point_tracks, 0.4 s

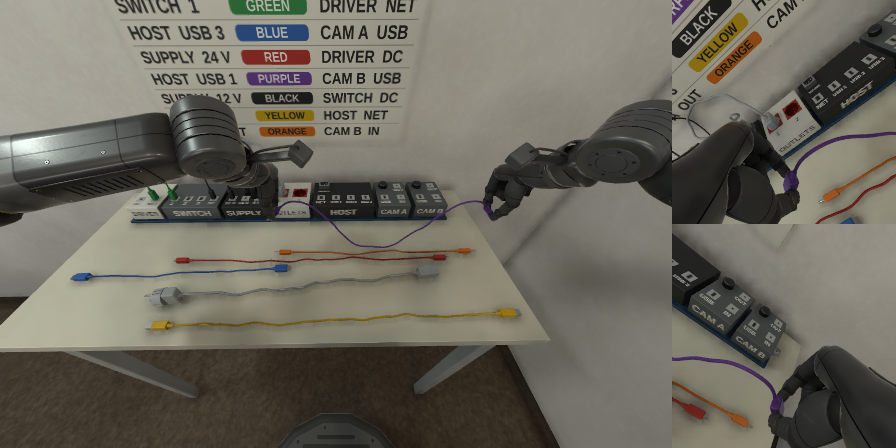R 330 -29 473, 1 71 70, 0 -70 71, 4, tips 15 34 124, 16 62 126, 7 44 66, -10 42 59, -21 41 53. L -133 -29 470, 0 72 69, 1 69 -72, 4, tips 15 -34 124, 15 -62 125, 7 -44 65, -10 -42 59, -22 -41 53. Base. Head 0 35. Camera 465, 0 -71 -70
0: (524.6, 157.1, 0.388)
1: (494.1, 213.1, 0.464)
2: (488.5, 205.7, 0.481)
3: (0.015, 0.034, 0.124)
4: (0.016, 0.062, 0.126)
5: (0.007, 0.044, 0.066)
6: (-0.010, 0.042, 0.059)
7: (-0.021, 0.041, 0.053)
10: (258.5, 156.3, 0.387)
11: (270.6, 213.1, 0.462)
12: (272.9, 205.6, 0.479)
13: (0.015, -0.034, 0.124)
14: (0.015, -0.062, 0.125)
15: (0.007, -0.044, 0.065)
16: (-0.010, -0.042, 0.059)
17: (-0.022, -0.041, 0.053)
base: (0.000, 0.000, 0.000)
head: (0.002, 0.611)

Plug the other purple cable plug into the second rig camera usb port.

0: (514.7, 151.9, 0.417)
1: (472.9, 203.3, 0.491)
2: (468.9, 197.6, 0.505)
3: (0.015, 0.040, 0.122)
4: (0.016, 0.055, 0.124)
5: (0.006, 0.044, 0.066)
10: (271.7, 152.4, 0.413)
11: (297.0, 203.7, 0.488)
12: (297.9, 198.0, 0.502)
13: (0.015, -0.038, 0.123)
14: (0.016, -0.058, 0.124)
15: (0.007, -0.044, 0.066)
17: (-0.021, -0.041, 0.053)
